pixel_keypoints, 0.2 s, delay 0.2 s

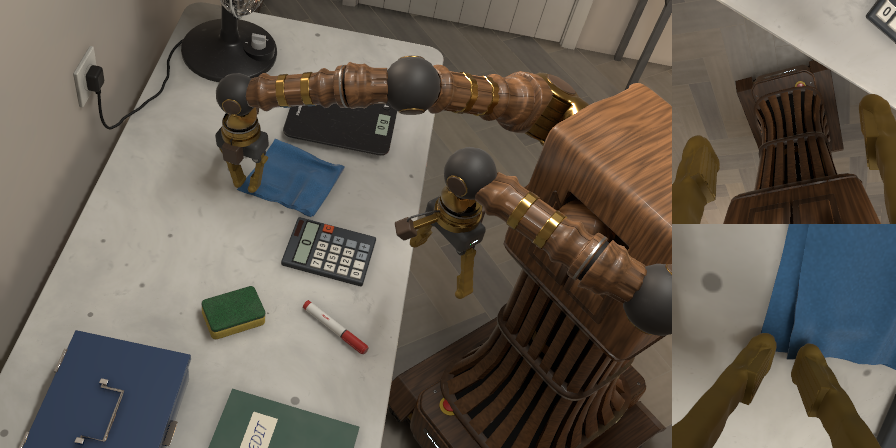R -169 -82 1602, 0 66 75, 90 32 -28, 14. L 165 63 1330, -9 63 77, -56 -67 48, 100. Camera 1965, 10 -63 -77

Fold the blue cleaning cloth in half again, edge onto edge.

R405368504403434504418442503 L619485500
